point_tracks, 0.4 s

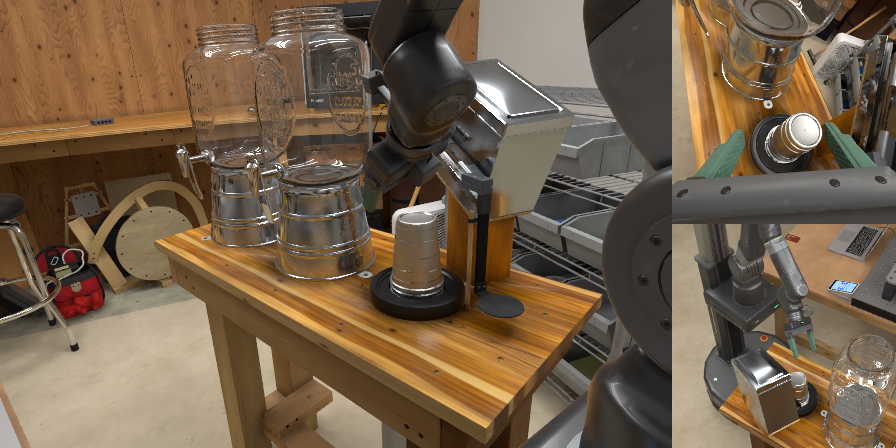R 89 -58 670, -4 39 92, 79 -55 27, 90. Camera 410, -6 -94 -35
0: (409.7, 139.9, 0.559)
1: (365.9, 204.2, 0.655)
2: (420.6, 165.9, 0.685)

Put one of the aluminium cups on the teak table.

0: (402.5, 143.5, 0.578)
1: (367.0, 197.0, 0.687)
2: (434.6, 176.2, 0.688)
